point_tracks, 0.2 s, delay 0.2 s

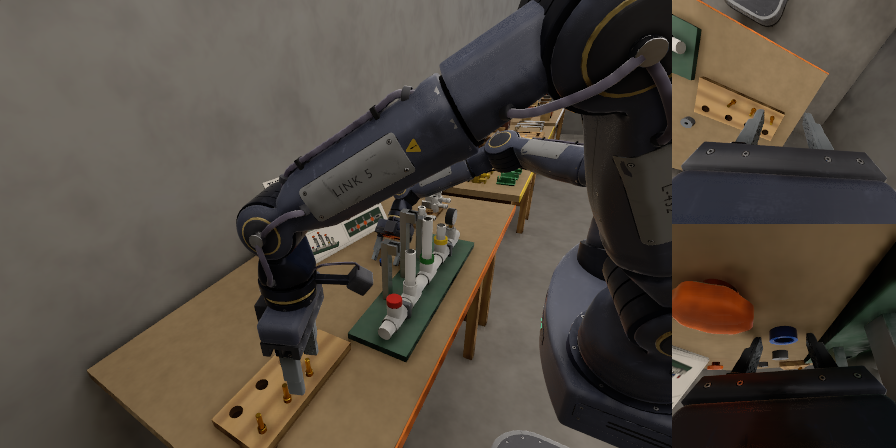R 154 109 1107, -33 92 -19, 83 18 -53, 63. L -44 193 488, 9 89 45, -21 46 -86, 55. Base. Camera 628, -9 -89 -45
0: (395.9, 222.4, 1.131)
1: (372.7, 254.9, 1.130)
2: (396.7, 261.2, 1.085)
10: (290.1, 294.3, 0.433)
11: (294.2, 387.6, 0.455)
12: (310.3, 343.3, 0.520)
base: (0.000, 0.000, 0.000)

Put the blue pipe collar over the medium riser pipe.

0: (395.8, 222.4, 1.130)
1: (377.5, 256.2, 1.120)
2: (391.4, 259.9, 1.094)
10: (290.1, 294.2, 0.433)
11: (294.1, 387.5, 0.455)
12: (310.3, 343.2, 0.520)
